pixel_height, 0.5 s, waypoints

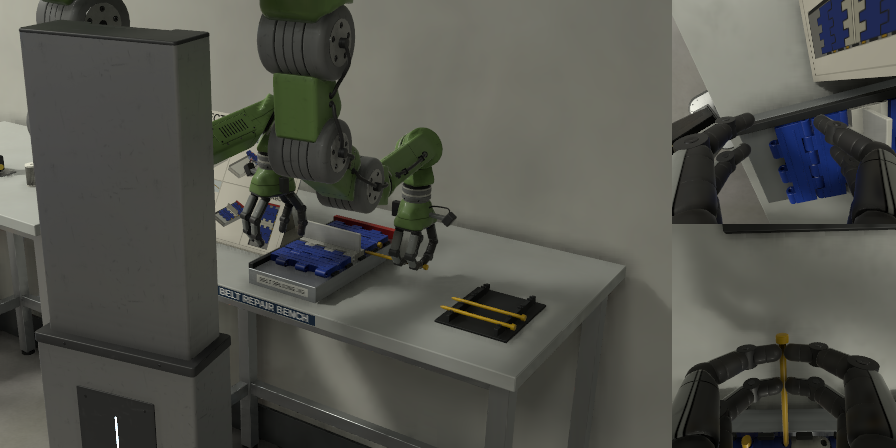R 171 757 1769, 0 100 0, -56 0 -83, 1, tips 18 -9 130, 18 8 130, -18 8 130, -18 -9 131. L -124 704 1815, 0 100 1, 77 0 64, 60, tips 18 38 146, 18 -38 147, -18 -44 147, -18 60 147. Base. Camera 795, 0 35 94, 100 -1 0

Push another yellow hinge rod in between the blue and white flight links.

R397261039500500500499t500504497i500491494m500491495r500511494 L272232091500500500499t500500500i500500501m500500500r500500500 B500500500
